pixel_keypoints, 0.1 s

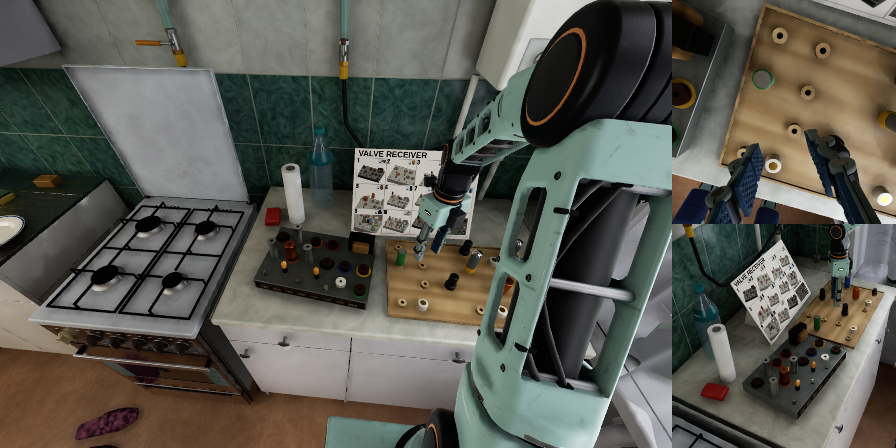R 247 69 728, -1 72 69, 89 -31 33, 49. Base. Camera 713, 0 -72 -69

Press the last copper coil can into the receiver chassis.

R627497496602551497622538496 B500500500
